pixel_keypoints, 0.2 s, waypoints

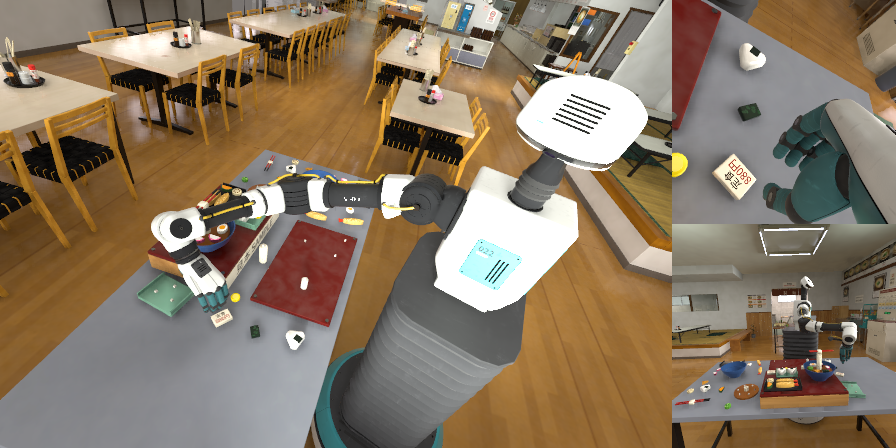R -326 195 827, -17 75 64, 82 47 -32, 25, tips 15 27 124, 21 67 125, 4 67 125, -12 67 122, -27 69 109. Base. Camera 1602, 17 -75 -64

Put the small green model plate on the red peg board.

R373561501369596502383613501t500499501i500500500m500500500r500501500l500500500 B500500500
